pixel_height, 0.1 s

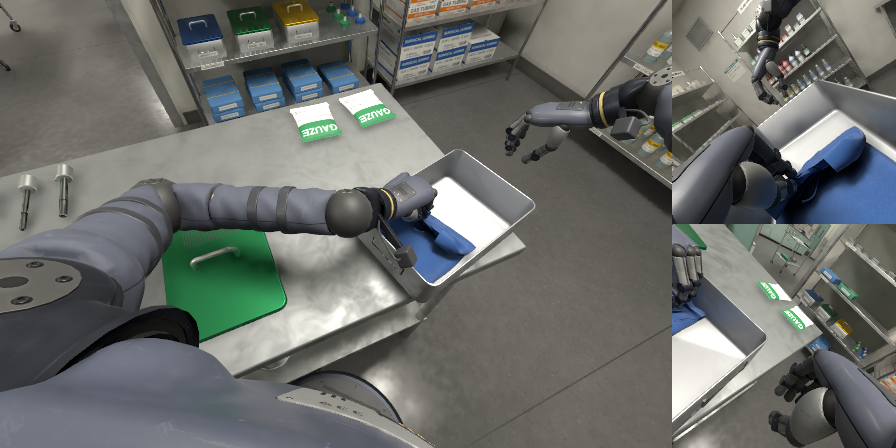R 389 438 470, -10 99 3, -74 -9 67, 18, tips 15 30 124, 21 63 126, 4 64 125, -13 64 121, -27 66 109. L 173 489 350, 36 90 26, -73 44 -52, 0, tips 15 -39 125, 22 -52 126, 4 -49 126, -13 -47 122, -27 -49 109. Camera 540, 0 83 55, 100 0 0

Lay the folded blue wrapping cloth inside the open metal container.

R519152102500500500501t500500501m500500500r500500501l500500500 L426211044502500497500t501491497i499507498m500504498r500499500l500500500
